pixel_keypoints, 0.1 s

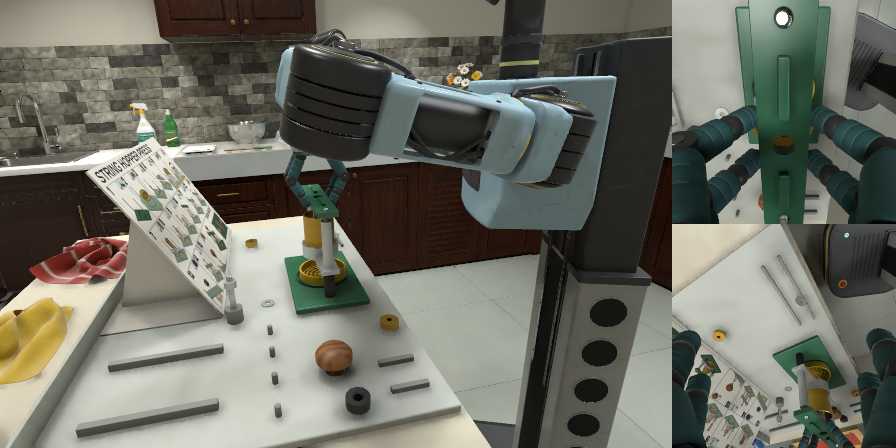R -24 -210 962, -4 99 10, 95 6 -31, 112, tips 18 -66 131, 19 66 131, -19 66 131, -19 -66 131. L -34 -49 710, 5 94 34, 98 -11 18, 30, tips 19 23 131, 19 -23 130, -19 -23 131, -19 23 131. Base. Camera 377, -4 -94 -34

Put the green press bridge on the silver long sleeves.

R491298500t500500500i500500500m500500500r500500500 L476361501490459499471462502t500485496i499524490m499525490r499477491 B500500500
